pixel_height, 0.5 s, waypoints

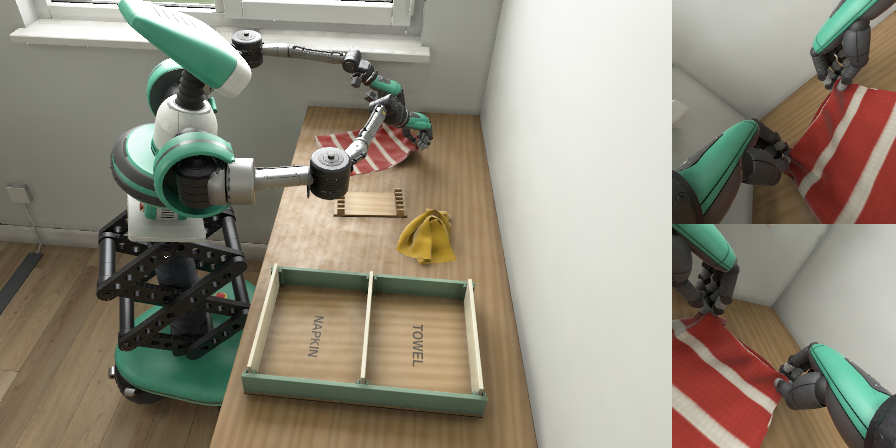R 245 917 1423, 17 98 10, 84 -20 51, 0, tips 21 49 121, 22 62 127, 5 52 124, -12 50 122, -28 51 109. L 190 916 1588, 20 98 -3, -97 20 12, 0, tips 16 -50 120, 21 -58 126, 5 -46 121, -13 -49 121, -27 -51 110. Base. Camera 975, 0 66 75, 100 0 0

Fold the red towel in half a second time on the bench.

R415142057t500527483i498472488m500493496r500500500l500500500 L392114058501500502500t505473482i498526488m500501499r500500500 B500500500
